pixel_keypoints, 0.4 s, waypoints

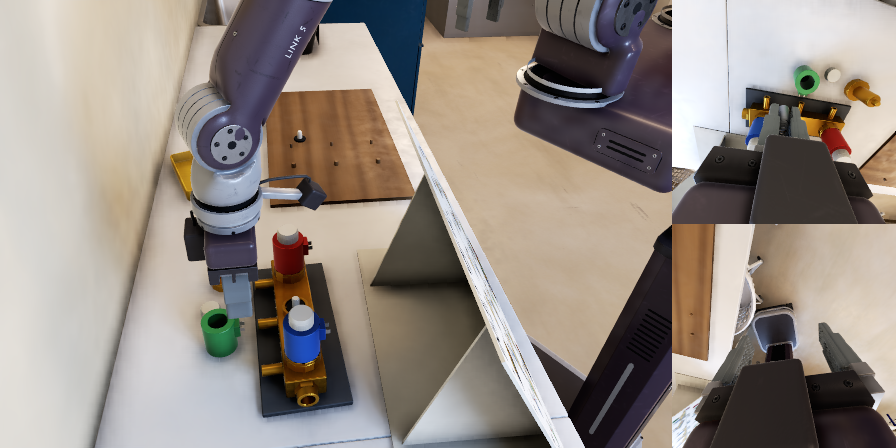R 305 -438 1123, -2 78 62, 77 -39 51, 94. L -113 88 609, -3 78 62, -17 -62 77, 16. Base. Camera 571, 2 -78 -63

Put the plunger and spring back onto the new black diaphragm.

R651120500623202500656187500 L448446561451553550453577561
